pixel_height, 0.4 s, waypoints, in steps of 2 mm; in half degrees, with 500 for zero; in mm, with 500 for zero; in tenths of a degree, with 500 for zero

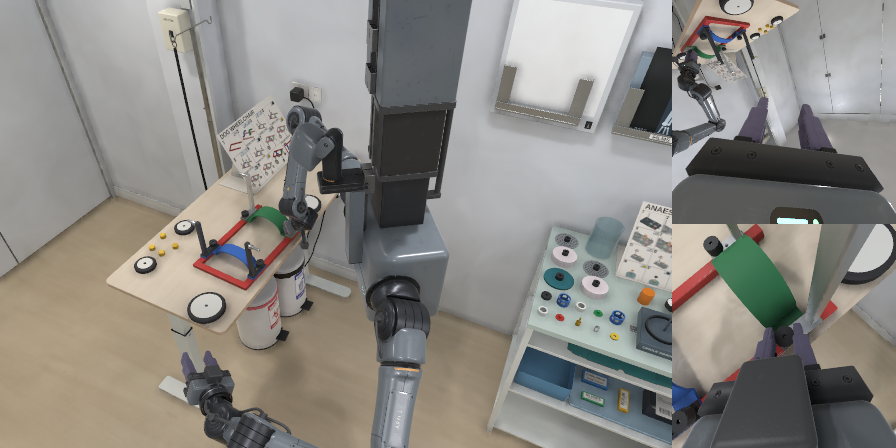R -186 1286 1447, -36 73 58, 86 1 51, 27. L -334 1008 671, -50 16 85, -80 -45 -39, 44. Base. Camera 2228, 0 66 75, 100 1 0

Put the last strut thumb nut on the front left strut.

R289228469500500500473 L196358610500500499500 B500500500
